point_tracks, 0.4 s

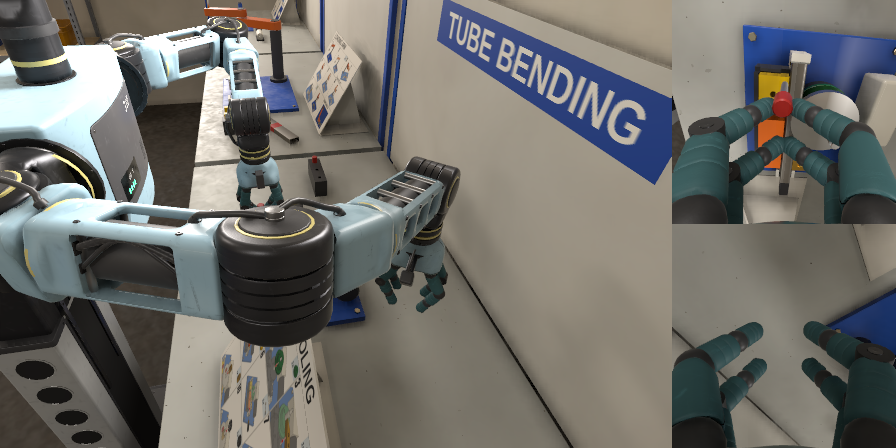R 125 120 700, -2 79 62, -94 -22 26, 32, tips 18 -24 131, 19 24 131, -19 24 131, -19 -24 131. L -160 -26 892, -1 78 62, 96 -17 22, 8, tips 18 11 130, 19 -13 131, -19 -5 128, -19 5 128. Base. Camera 685, 2 -79 -62
0: (417.9, 239.5, 0.626)
1: (423.0, 296.9, 0.693)
2: (393.0, 288.8, 0.706)
3: (0.018, -0.024, 0.131)
4: (0.019, 0.024, 0.131)
5: (-0.019, 0.024, 0.131)
6: (-0.019, -0.024, 0.131)
10: (255.5, 162.9, 0.817)
11: (268.2, 209.9, 0.895)
12: (255.2, 212.0, 0.889)
13: (0.018, 0.011, 0.130)
14: (0.019, -0.013, 0.131)
15: (-0.019, -0.005, 0.128)
16: (-0.019, 0.005, 0.128)
base: (0.000, 0.000, 0.000)

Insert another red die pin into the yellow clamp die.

0: (418.0, 239.4, 0.625)
1: (423.0, 296.8, 0.693)
2: (393.0, 288.7, 0.706)
3: (0.018, -0.024, 0.130)
10: (249.7, 176.6, 0.809)
11: (260.7, 223.6, 0.885)
12: (251.3, 224.7, 0.881)
13: (0.018, -0.011, 0.117)
14: (0.019, 0.022, 0.108)
15: (-0.019, 0.021, 0.110)
16: (-0.019, -0.021, 0.110)
